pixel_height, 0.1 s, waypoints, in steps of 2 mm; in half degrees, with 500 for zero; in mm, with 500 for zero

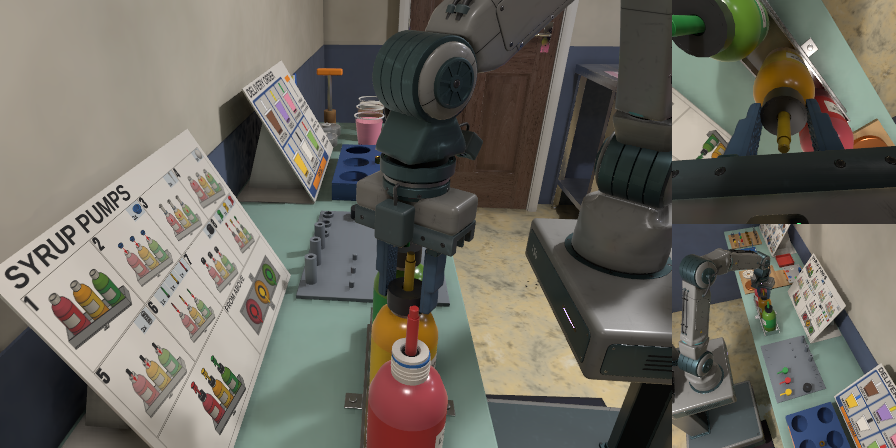R 75 295 426, 0 100 0, 77 0 -64, 41. Camera 1265, 0 45 89, 100 0 0

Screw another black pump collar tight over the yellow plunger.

R407290485500501500514
